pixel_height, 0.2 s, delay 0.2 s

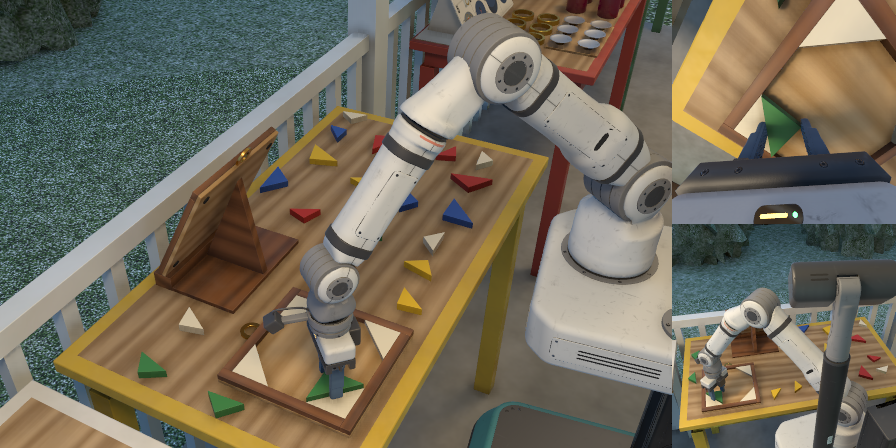R -16 926 824, 0 100 0, -30 0 95, 48. Base. Camera 960, 0 60 80, 100 1 0

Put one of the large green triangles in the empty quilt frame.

R331377034500500500497 B500500500
